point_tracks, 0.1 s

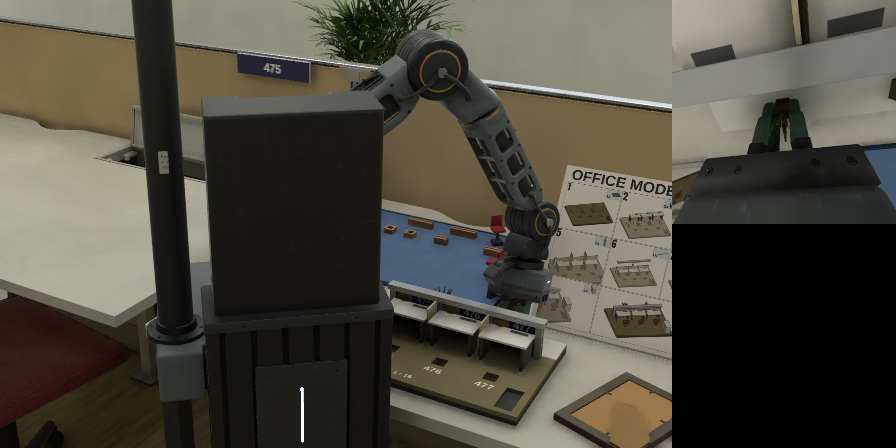R 309 174 1575, -15 98 14, -86 -20 47, 15. Base. Camera 812, 0 -92 -39
0: (523.9, 255.6, 1.558)
1: (521.1, 324.9, 1.566)
2: (502.0, 319.9, 1.583)
base: (0.000, 0.000, 0.000)

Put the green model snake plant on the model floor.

0: (524.3, 255.6, 1.558)
1: (525.7, 325.9, 1.563)
2: (498.5, 318.8, 1.586)
